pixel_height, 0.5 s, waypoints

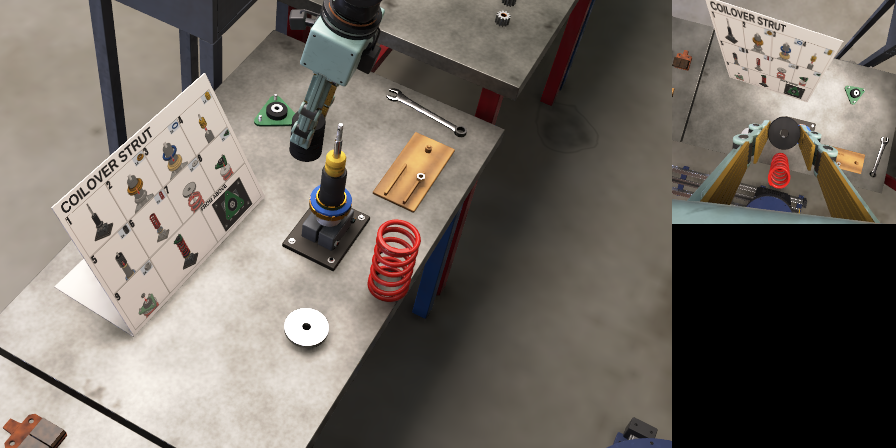R 59 1142 1155, -18 98 6, 37 1 93, 55. Camera 1520, 7 77 63, 100 -9 0

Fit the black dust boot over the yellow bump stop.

R344099376500500498487
